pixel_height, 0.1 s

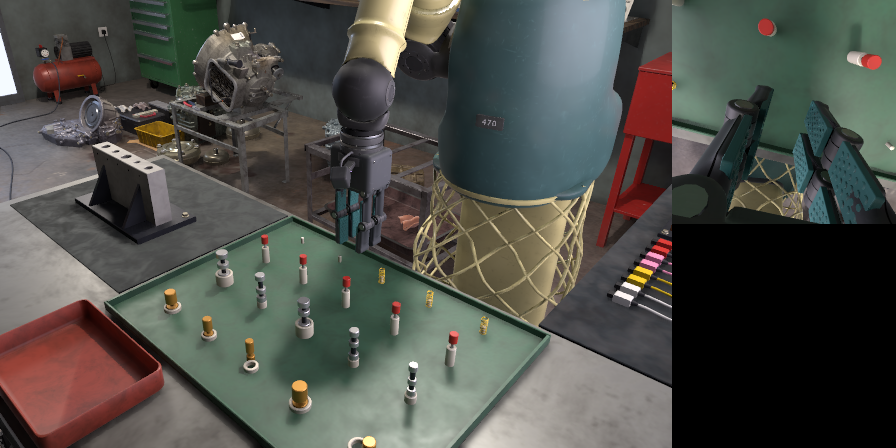R 37 429 764, -1 100 0, -73 -1 68, 30. Camera 522, 0 48 88, 100 0 0

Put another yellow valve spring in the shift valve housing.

R371246075500500499500
